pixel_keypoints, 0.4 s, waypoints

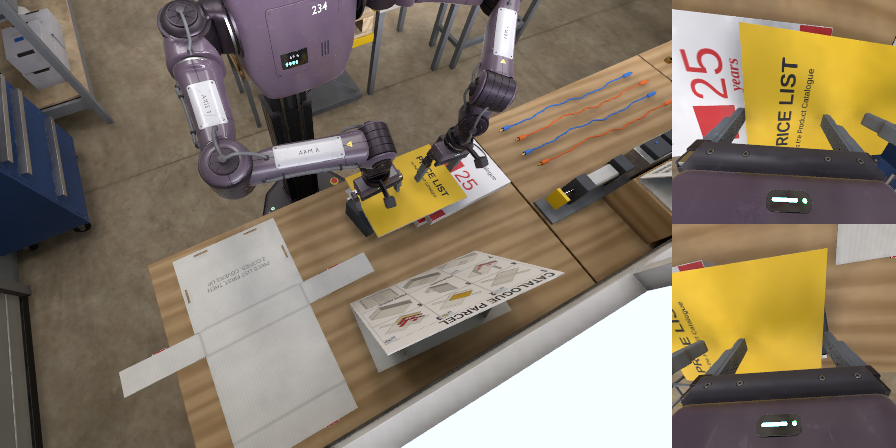R 119 -77 887, 16 33 93, -89 45 -1, 110. L 293 -154 922, -17 47 87, -89 31 -34, 110. Base. Camera 908, 1 -41 -91

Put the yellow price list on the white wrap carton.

R541426499565439496524471502 L615381498576431493610417498 B495394504
